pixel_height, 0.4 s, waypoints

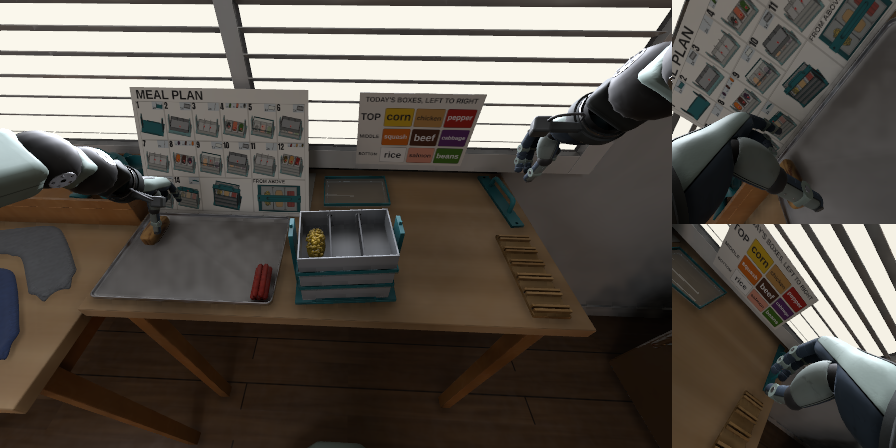R 322 278 392, 1 100 0, 15 -1 99, 12, tips 12 27 104, 20 52 105, 5 52 105, -8 34 56. L -363 420 439, -8 100 0, -5 -1 -100, 60, tips 12 10 103, 13 -88 104, 5 -37 62, -8 -34 55. Base. Head 3 46. Camera 513, 0 72 70, 100 0 0

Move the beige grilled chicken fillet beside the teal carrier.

R526170236500500500499t500500500i500500500m500500500r500500500 L146215061500502497499t500500500i500500500m500500500r500500499 B500500500
